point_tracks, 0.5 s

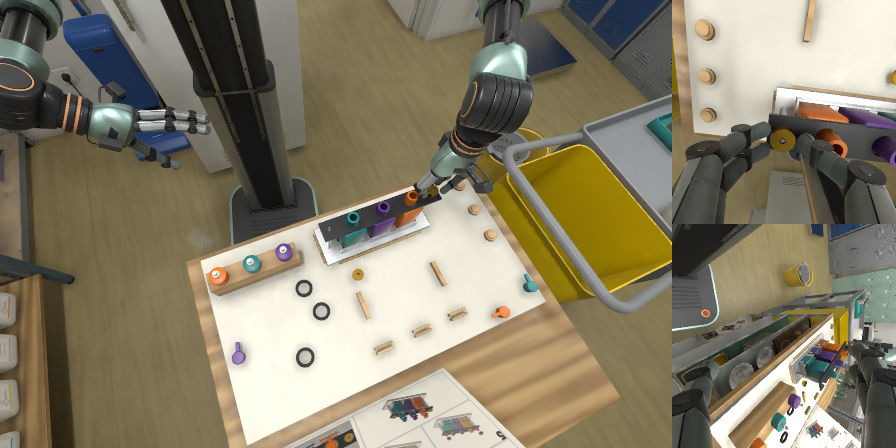R -291 -152 584, 71 12 70, 68 -37 -63, 126, tips 0 -75 146, 12 74 147, -12 74 147. L 204 -75 631, -5 38 92, -89 40 -22, 26, tips 0 22 146, 12 -21 147, -12 -21 147. Base. Camera 692, 5 -38 -92
0: (108.7, 123.3, 0.501)
1: (172.0, 163.4, 0.631)
2: (200.0, 122.9, 0.538)
3: (0.000, -0.075, 0.146)
4: (0.012, 0.074, 0.147)
5: (-0.012, 0.074, 0.147)
10: (457.4, 153.2, 0.520)
11: (423.6, 191.4, 0.626)
12: (441.8, 183.1, 0.636)
13: (0.000, 0.022, 0.146)
14: (0.012, -0.021, 0.147)
15: (-0.012, -0.021, 0.147)
base: (0.000, 0.000, 0.000)

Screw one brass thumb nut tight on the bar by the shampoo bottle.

0: (108.6, 123.4, 0.501)
1: (172.0, 163.4, 0.631)
2: (199.9, 123.0, 0.538)
10: (456.0, 153.1, 0.520)
11: (427.6, 189.3, 0.629)
12: (437.0, 184.9, 0.634)
13: (0.000, 0.016, 0.146)
14: (0.012, -0.015, 0.147)
15: (-0.012, -0.014, 0.147)
